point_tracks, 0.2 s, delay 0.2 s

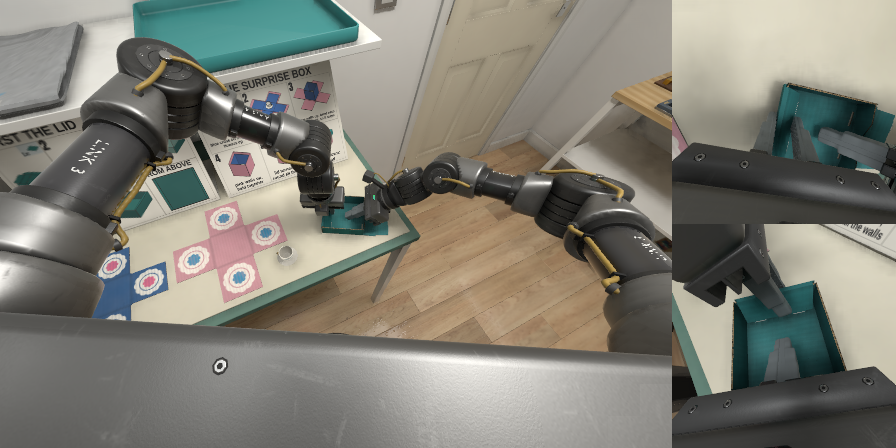R 42 -26 735, -72 32 62, 6 -85 52, 0. L -27 -41 733, 7 28 96, 100 3 -8, 22. Base. Head 3 59. Camera 637, 0 -52 -85
0: (382.6, 198.7, 0.661)
1: (348.8, 217.0, 0.730)
2: (349.0, 211.4, 0.740)
10: (320.8, 192.8, 0.618)
11: (332.9, 209.3, 0.731)
12: (318.9, 208.8, 0.735)
base: (0.000, 0.000, 0.000)
head: (0.060, 1.024)

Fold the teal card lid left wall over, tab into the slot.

0: (382.2, 200.5, 0.667)
1: (349.2, 218.9, 0.737)
2: (349.4, 213.3, 0.747)
10: (322.2, 193.4, 0.620)
11: (330.2, 209.7, 0.735)
12: (319.9, 209.1, 0.736)
head: (0.058, 1.024)
